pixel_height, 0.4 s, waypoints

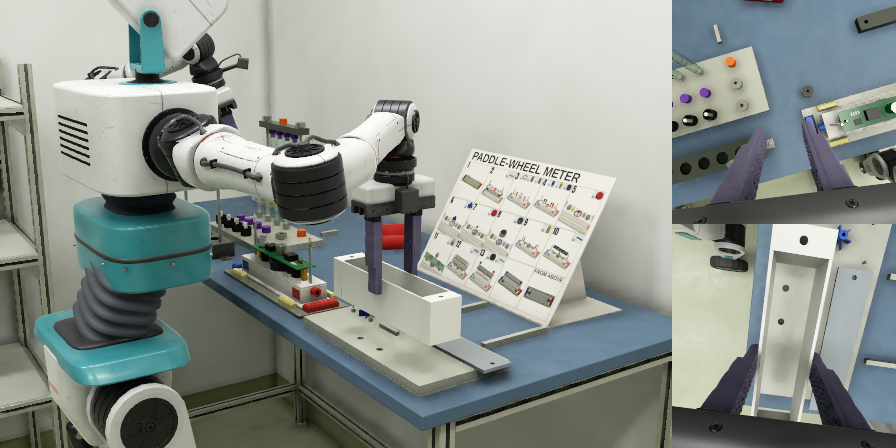R 88 408 1252, 0 100 0, 85 0 52, 58. L -221 300 1832, 30 94 13, 40 0 -92, 44. Base. Camera 550, 0 24 97, 100 1 0

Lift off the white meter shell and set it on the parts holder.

R399317088500500500492 L238157250500500500500
